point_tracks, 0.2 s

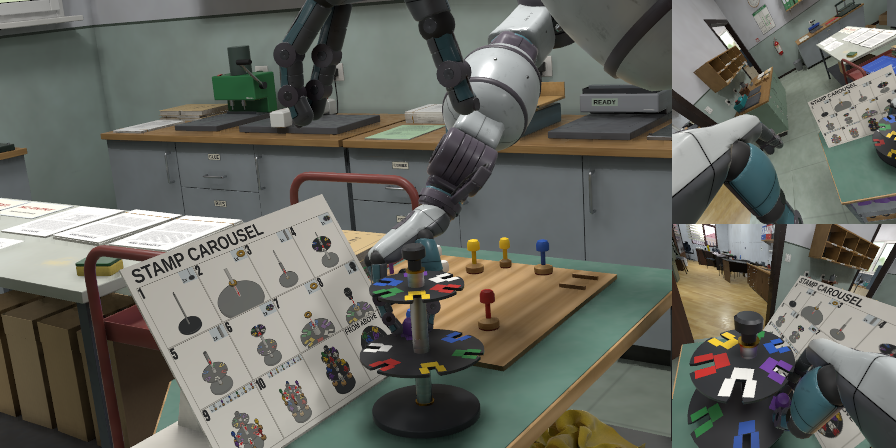R 107 138 1335, 14 99 -10, -99 13 -11, 10, tips 21 37 153, 23 80 155, 9 55 79. L 42 -109 815, 10 96 25, 93 0 -38, 119, tips 21 14 152, 30 -130 154, 6 -130 154. Base. Camera 590, -10 -96 -25
0: (397.3, 236.9, 1.347)
1: (419.5, 318.1, 1.337)
2: (399.2, 321.0, 1.333)
3: (0.021, 0.037, 0.153)
4: (0.023, 0.080, 0.155)
5: (0.009, 0.055, 0.079)
10: (370.3, -43.9, 0.785)
11: (460.1, 94.1, 0.789)
12: (309.8, 101.8, 0.841)
13: (0.021, 0.014, 0.152)
14: (0.030, -0.130, 0.154)
15: (0.006, -0.130, 0.154)
base: (0.000, 0.000, 0.000)

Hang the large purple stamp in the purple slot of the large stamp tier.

0: (397.5, 237.1, 1.347)
1: (420.0, 318.3, 1.337)
2: (399.0, 321.3, 1.333)
3: (0.022, 0.037, 0.153)
4: (0.023, 0.081, 0.155)
